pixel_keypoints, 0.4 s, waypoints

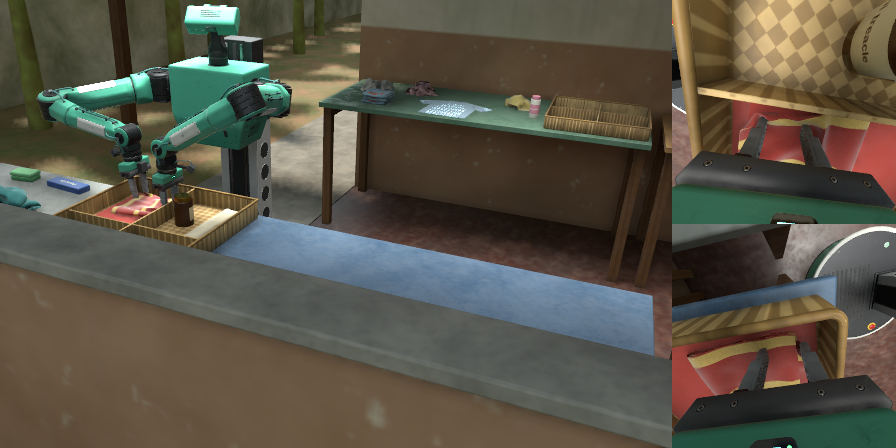R -696 -113 2307, 10 93 37, 40 -37 84, 44. L -574 -67 2243, -2 91 41, -40 37 -84, 46. Base. Camera 903, 2 -91 -41

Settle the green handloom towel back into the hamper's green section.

R295384487294439486308429490 L329400487325454486338444490 B500500500
